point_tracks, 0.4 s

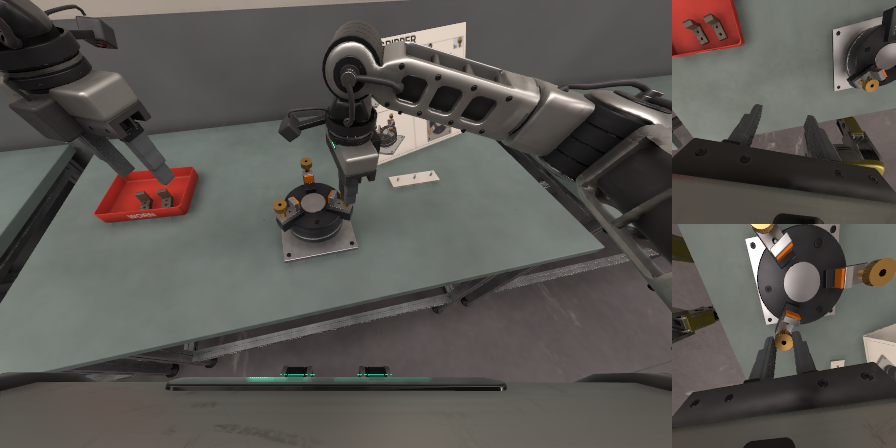R 21 -61 421, 1 57 82, -28 -79 55, 24. L -277 -77 321, 0 57 82, 97 20 -14, 60. Base. Head 0 55. Camera 1308, 0 -57 -82
0: (349.0, 133.0, 0.322)
1: (349.7, 198.9, 0.409)
2: (342.6, 182.5, 0.433)
10: (55.4, 76.0, 0.222)
11: (165.4, 173.7, 0.315)
12: (118.1, 164.6, 0.326)
base: (0.000, 0.000, 0.000)
head: (0.001, 0.961)

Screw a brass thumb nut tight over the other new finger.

0: (348.9, 132.9, 0.322)
1: (350.9, 201.6, 0.405)
2: (341.5, 179.9, 0.437)
